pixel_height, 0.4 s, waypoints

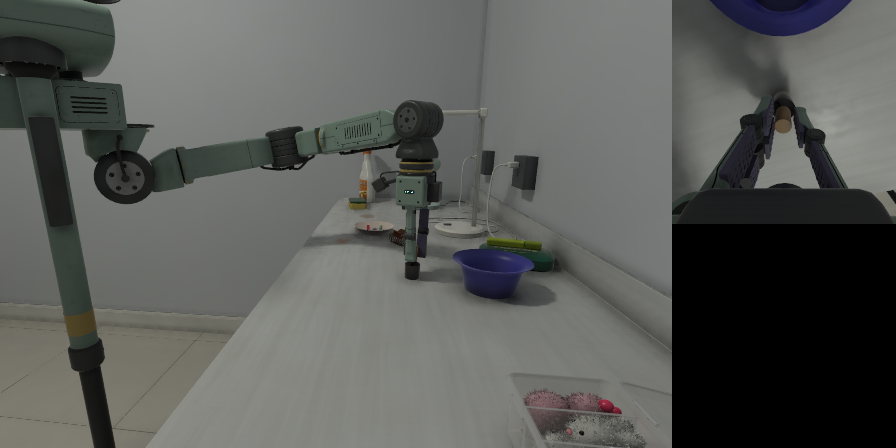R 150 216 697, 0 100 0, -45 0 -89, 22. Camera 275, 0 23 97, 100 0 0

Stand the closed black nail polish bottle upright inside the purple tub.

R412249059500488500506
